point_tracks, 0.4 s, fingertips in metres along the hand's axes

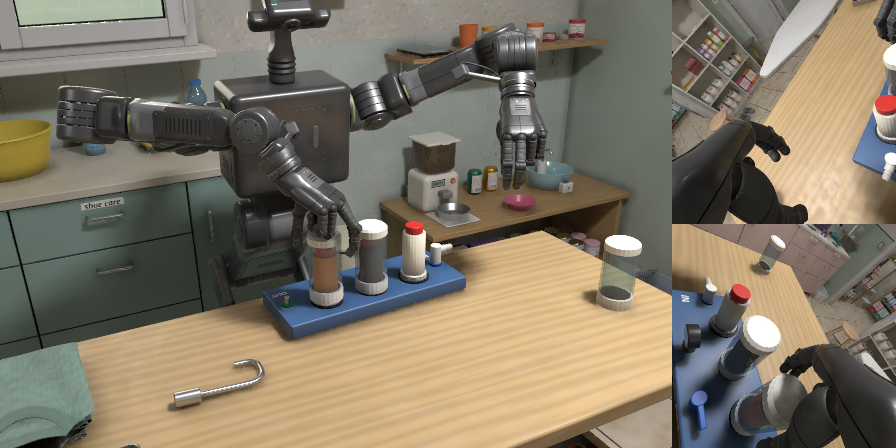R -19 33 1049, 3 92 39, 94 10 -32, 80, tips 15 -1 124, 24 94 126, 6 95 125, -10 40 61, -22 41 55. L 311 -88 1121, 3 92 39, 10 -39 92, 60, tips 15 -10 124, 23 -84 126, 6 -84 125, -10 -40 66, -21 -39 60. Camera 576, -3 -92 -39
0: (320.5, 175.2, 1.002)
1: (296.2, 239.5, 1.065)
2: (351.7, 246.2, 1.032)
3 thumb: (0.015, -0.001, 0.124)
4 index: (0.024, 0.094, 0.126)
5 middle: (0.006, 0.095, 0.125)
6 ring: (-0.010, 0.040, 0.061)
7 little: (-0.022, 0.041, 0.055)
10: (512.8, 108.2, 1.075)
11: (504.1, 167.5, 1.158)
12: (510.9, 181.5, 1.085)
13 thumb: (0.015, -0.010, 0.124)
14 index: (0.023, -0.084, 0.126)
15 middle: (0.006, -0.084, 0.125)
16 ring: (-0.010, -0.040, 0.066)
17 little: (-0.021, -0.039, 0.060)

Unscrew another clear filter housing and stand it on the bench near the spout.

0: (320.3, 171.1, 0.999)
1: (296.5, 235.1, 1.065)
2: (351.1, 243.3, 1.027)
5 middle: (0.006, 0.094, 0.125)
6 ring: (-0.010, 0.040, 0.064)
7 little: (-0.022, 0.040, 0.059)
10: (512.8, 108.1, 1.075)
11: (504.1, 167.5, 1.158)
12: (511.0, 181.5, 1.084)
13 thumb: (0.015, -0.009, 0.124)
16 ring: (-0.011, -0.040, 0.066)
